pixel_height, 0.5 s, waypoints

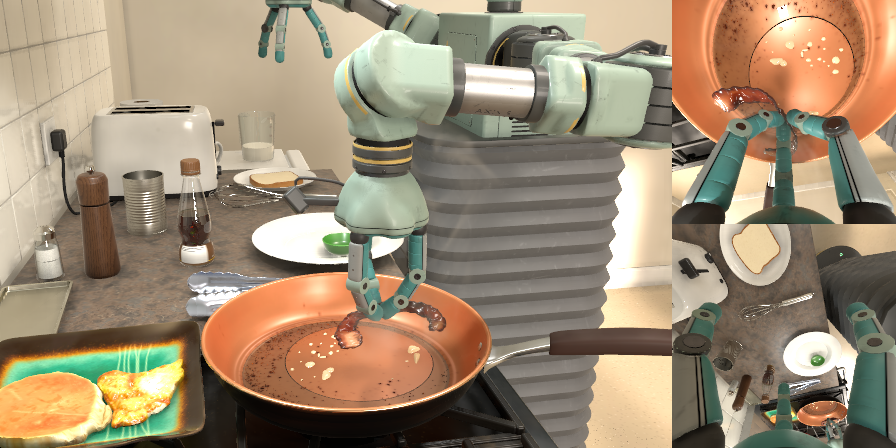R -95 94 1396, 0 100 0, 76 0 -65, 142, tips 0 -82 147, 71 41 147, -71 41 147. L 46 306 641, 0 100 0, -38 0 92, 1, tips 0 12 146, 6 -4 146, -5 -4 146. Camera 414, 0 32 95, 100 0 0

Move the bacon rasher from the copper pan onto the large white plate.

R289052320500500500500i500500500m500500500 L377292121500500500499t500491496i489507493m511507493
